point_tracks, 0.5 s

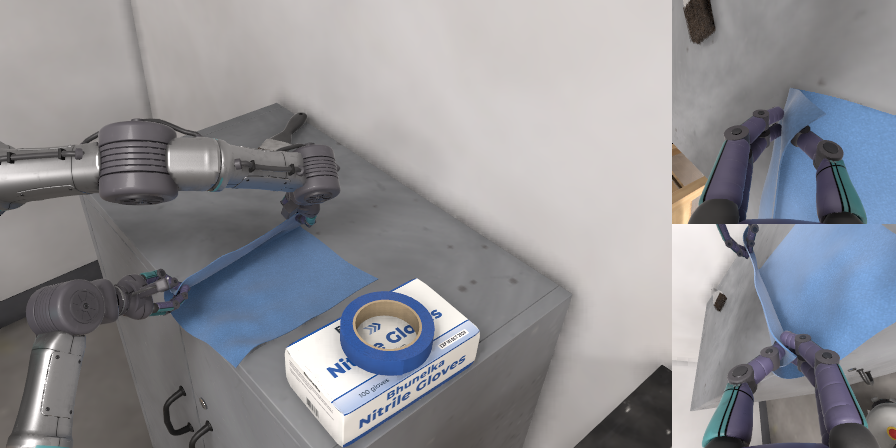R -210 86 860, 51 -5 86, 35 92 -16, 0, tips 0 -2 97, 8 3 98, -8 4 98. L -59 -14 994, -18 29 94, 67 74 -10, 0, tips 0 5 98, 8 -6 98, -8 -5 99. Camera 662, 1 -78 -62
0: (103.2, 301.7, 0.756)
1: (174.5, 280.9, 0.861)
2: (179.2, 295.0, 0.858)
3: (0.000, -0.002, 0.097)
4: (0.008, 0.003, 0.098)
5: (-0.008, 0.004, 0.098)
10: (307.5, 187.2, 0.882)
11: (300.7, 218.7, 0.993)
12: (292.0, 209.2, 0.995)
13: (0.000, 0.005, 0.098)
14: (0.008, -0.006, 0.098)
15: (-0.008, -0.005, 0.099)

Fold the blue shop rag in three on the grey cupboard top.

0: (107.1, 310.5, 0.759)
1: (180.3, 289.9, 0.862)
2: (182.5, 304.8, 0.861)
3: (0.000, 0.015, 0.087)
4: (0.008, -0.011, 0.091)
5: (-0.008, -0.010, 0.091)
10: (318.0, 207.0, 0.879)
11: (305.5, 225.4, 0.995)
12: (297.2, 215.4, 0.994)
13: (0.000, -0.014, 0.087)
14: (0.008, 0.009, 0.091)
15: (-0.008, 0.011, 0.091)
